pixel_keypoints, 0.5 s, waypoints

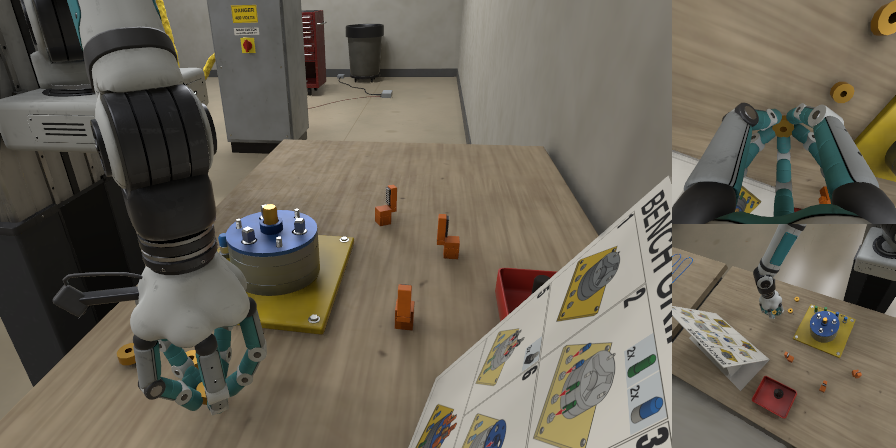R -124 160 454, 3 89 46, 71 -34 61, 19, tips 0 -18 146, 18 -5 147, 10 13 146, -11 14 146, -18 -5 147. Base. Camera 392, -4 -89 -46

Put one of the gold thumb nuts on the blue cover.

R351467469363645481383625466t500515492i479506487m487484488r512484488l522504487
